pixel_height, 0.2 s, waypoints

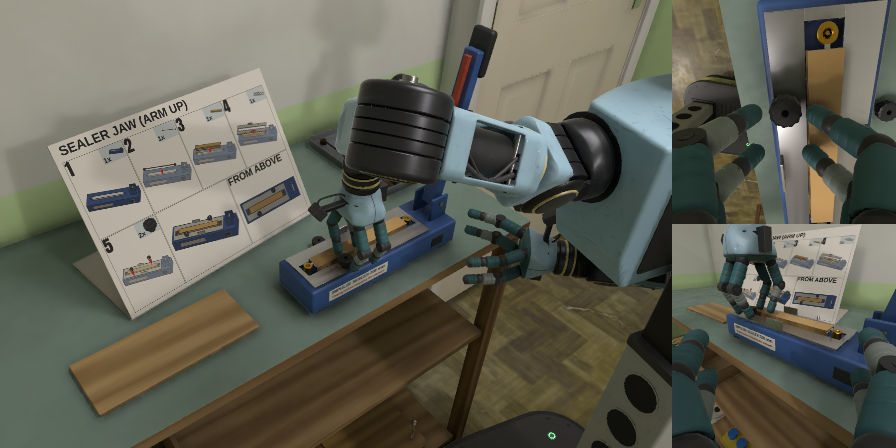R 259 665 803, -98 2 19, 19 -1 98, 112, tips 19 -66 131, 19 66 131, -19 66 131, -19 -66 131. L 59 669 783, 0 100 -1, -54 1 84, 33, tips 19 24 131, 19 -25 131, -19 -24 131, -19 24 131. Base. Camera 757, 2 62 79, 100 -4 0

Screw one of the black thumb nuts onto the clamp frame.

R472245093t500500500i500500500m500500500r500500500 L351248089501447500501t500500500i500500500m500500500r500500500 B500500500
